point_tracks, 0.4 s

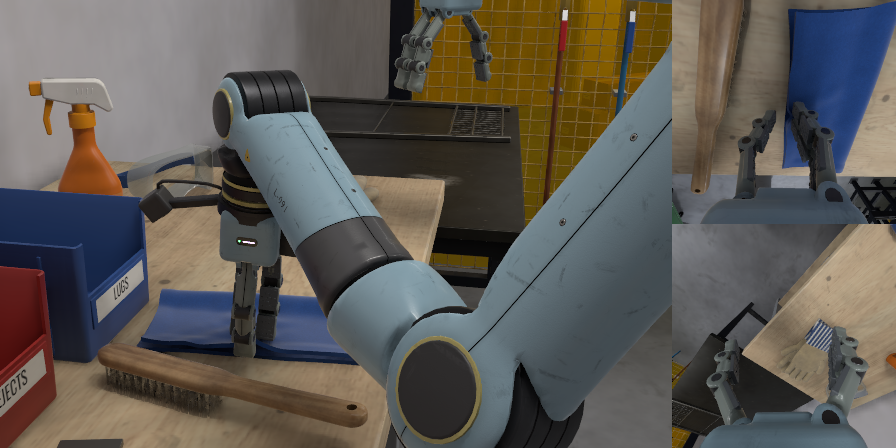R 146 -183 1037, 0 94 35, -83 19 -52, 104. L -85 111 767, -9 90 42, 13 -41 90, 22. Camera 398, 0 -94 -35
0: (450.4, -10.2, 0.995)
1: (480.7, 79.7, 1.069)
2: (409.0, 89.5, 1.005)
10: (254.4, 226.1, 0.717)
11: (252.9, 325.5, 0.787)
12: (243.0, 348.9, 0.748)

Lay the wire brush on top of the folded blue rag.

0: (450.7, -10.4, 0.995)
1: (480.8, 79.6, 1.069)
2: (409.2, 89.3, 1.005)
10: (242.2, 191.3, 0.671)
11: (224.5, 295.4, 0.743)
12: (206.6, 317.1, 0.705)
